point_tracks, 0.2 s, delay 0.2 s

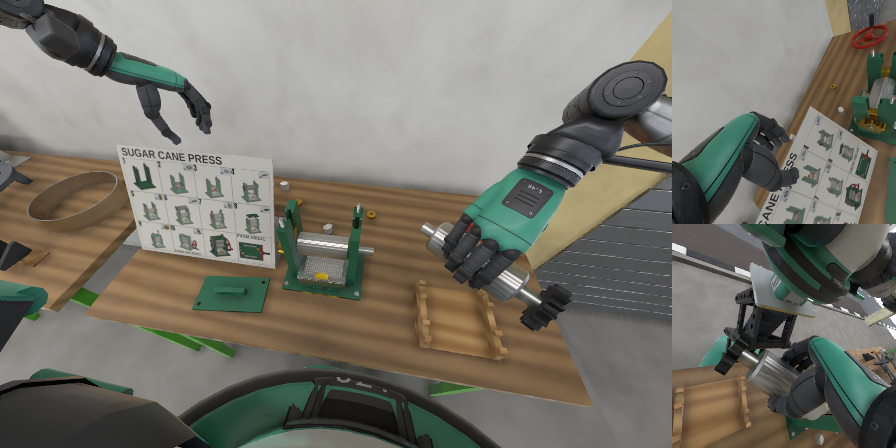R 214 62 330, 1 64 77, -75 52 -42, 49, tips 15 12 125, 21 76 125, 4 76 125, -12 77 122, -28 74 109. L -290 -183 444, 2 64 77, -72 54 -44, 42, tips 15 -19 125, 21 -76 125, 4 -75 125, -12 -76 122, -27 -78 109. Base. Head 10 48. Camera 573, -1 -64 -77
0: (535.0, 208.3, 0.238)
1: (491.0, 251.5, 0.344)
2: (468.8, 279.4, 0.315)
3: (0.015, 0.012, 0.125)
4: (0.021, 0.076, 0.125)
5: (0.004, 0.076, 0.125)
6: (-0.012, 0.077, 0.122)
7: (-0.028, 0.074, 0.109)
10: (149.1, 57.4, 0.352)
11: (172.5, 136.4, 0.430)
12: (203.9, 125.2, 0.457)
13: (0.015, -0.019, 0.125)
14: (0.021, -0.076, 0.125)
15: (0.004, -0.075, 0.125)
16: (-0.012, -0.076, 0.122)
17: (-0.027, -0.078, 0.109)
base: (0.000, 0.000, 0.000)
head: (0.174, 0.839)

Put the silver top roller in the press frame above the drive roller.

0: (496.8, 163.0, 0.228)
1: (467.3, 230.3, 0.324)
2: (434.0, 238.4, 0.315)
3: (0.014, 0.044, 0.118)
4: (0.021, 0.058, 0.122)
5: (0.004, 0.066, 0.122)
6: (-0.013, 0.073, 0.121)
7: (-0.027, 0.072, 0.109)
10: (148.6, 57.5, 0.351)
11: (172.0, 136.6, 0.430)
12: (203.6, 125.2, 0.457)
13: (0.016, -0.018, 0.125)
